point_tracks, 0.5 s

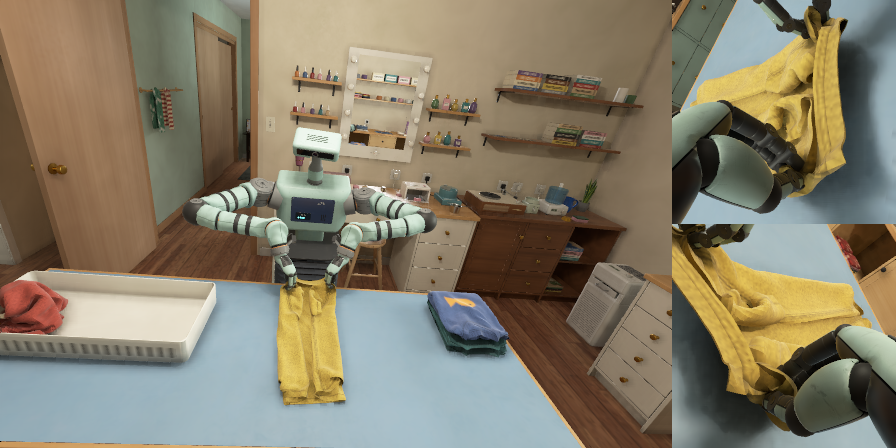R -171 217 1072, -15 88 45, 58 44 -68, 0, tips 14 37 102, 19 49 105, 4 47 104. L -16 221 1110, -8 89 45, 55 -34 77, 0, tips 12 -37 102, 19 -47 105, 7 -47 105. Base. Camera 1514, 11 -91 -41
0: (289.6, 256.1, 1.019)
1: (285.6, 282.6, 1.079)
2: (288.2, 285.8, 1.066)
3: (0.014, 0.037, 0.102)
4: (0.019, 0.049, 0.105)
5: (0.004, 0.047, 0.104)
10: (333.4, 255.7, 1.056)
11: (332.3, 281.8, 1.117)
12: (329.2, 284.4, 1.102)
13: (0.012, -0.037, 0.102)
14: (0.019, -0.047, 0.105)
15: (0.007, -0.047, 0.105)
base: (0.000, 0.000, 0.000)

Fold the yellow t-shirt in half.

0: (291.7, 251.2, 0.973)
1: (286.5, 277.4, 1.040)
2: (289.0, 281.3, 1.026)
3: (0.019, 0.068, 0.082)
4: (0.016, 0.023, 0.091)
5: (0.004, 0.035, 0.098)
10: (334.5, 251.4, 1.000)
11: (334.2, 277.4, 1.070)
12: (331.4, 280.7, 1.054)
13: (0.018, -0.068, 0.081)
14: (0.016, -0.022, 0.091)
15: (0.004, -0.034, 0.098)
